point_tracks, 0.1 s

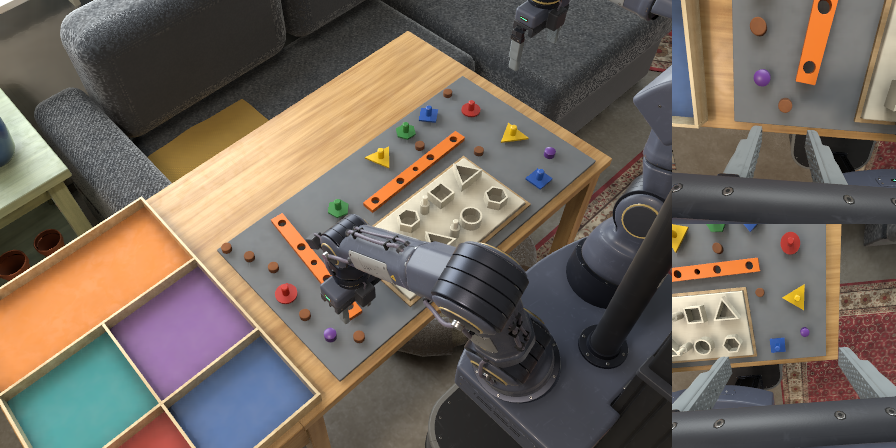R 408 -360 1350, 7 58 81, 75 -56 34, 110. L 36 159 1235, 8 59 80, 75 -56 34, 44. Base. Camera 1233, -7 -58 -81
0: (543.5, -1.3, 1.252)
1: (512.0, 63.9, 1.328)
2: (553.0, 34.0, 1.372)
10: (350.5, 273.5, 1.138)
11: (366.6, 296.8, 1.246)
12: (341.4, 317.4, 1.224)
base: (0.000, 0.000, 0.000)

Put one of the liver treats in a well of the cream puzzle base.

0: (543.5, -1.3, 1.253)
1: (512.0, 63.9, 1.328)
2: (553.0, 34.1, 1.372)
10: (352.2, 285.1, 1.172)
11: (367.6, 306.7, 1.280)
12: (343.1, 326.8, 1.258)
